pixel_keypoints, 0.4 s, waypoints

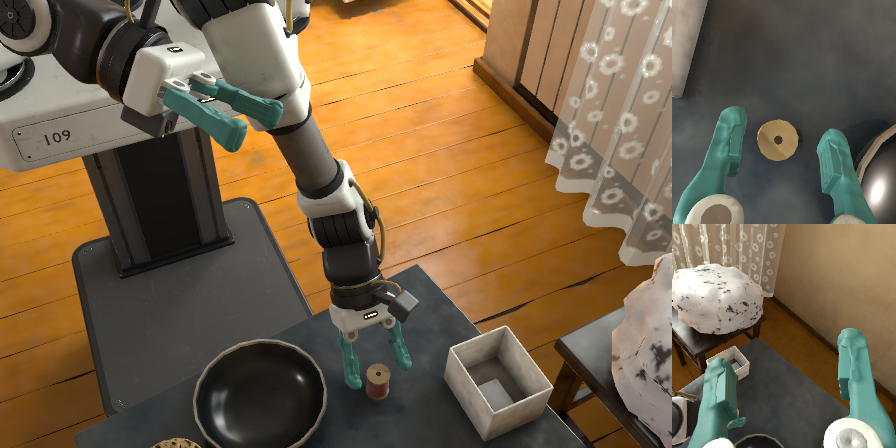R -69 -82 532, 88 47 -6, -23 33 -92, 72. L 51 177 826, 23 95 21, -92 29 -27, 52. Camera 1277, -1 -69 -72

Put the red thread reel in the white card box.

R284245500432331500391363500 L517593520513739519564710519
